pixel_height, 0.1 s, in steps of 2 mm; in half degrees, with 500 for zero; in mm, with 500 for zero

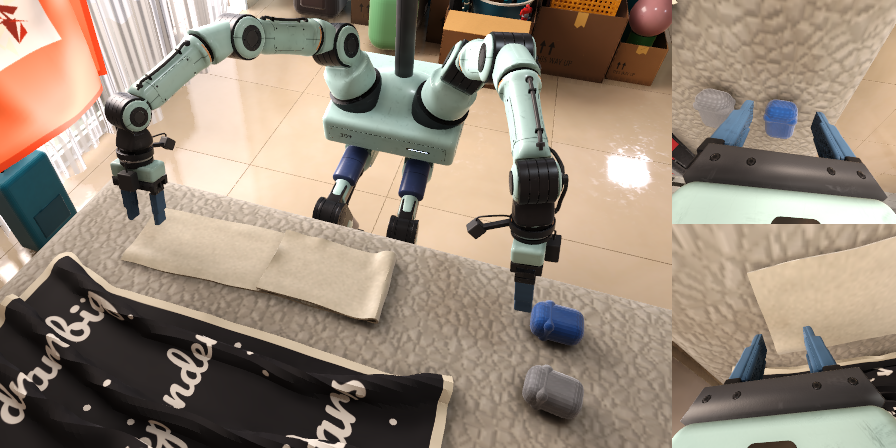R -399 761 758, -4 97 -25, 96 -3 -28, 53. L 340 724 544, 17 97 -15, 40 7 92, 82. Camera 1380, 0 72 69, 100 0 0

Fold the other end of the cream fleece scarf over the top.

L551298321499492503500
